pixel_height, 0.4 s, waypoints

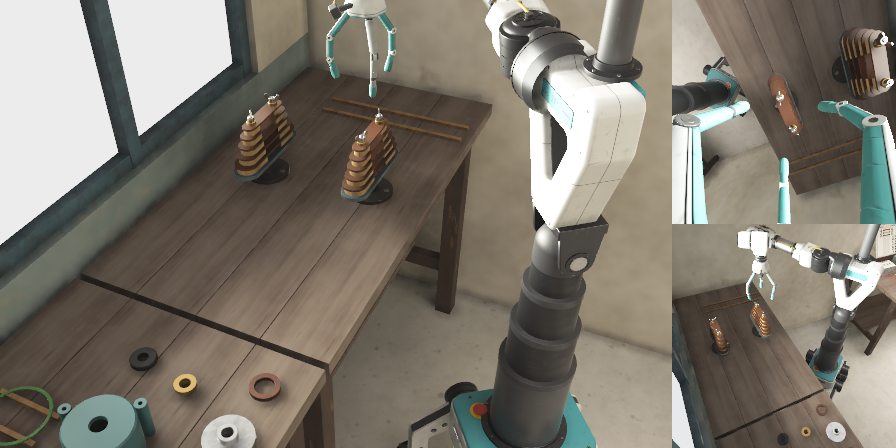R 44 732 1402, 0 100 0, -19 0 98, 117, tips 0 -66 199, 56 32 200, -56 32 199. Base. Camera 1051, -2 63 78, 100 3 0

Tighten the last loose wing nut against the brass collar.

done
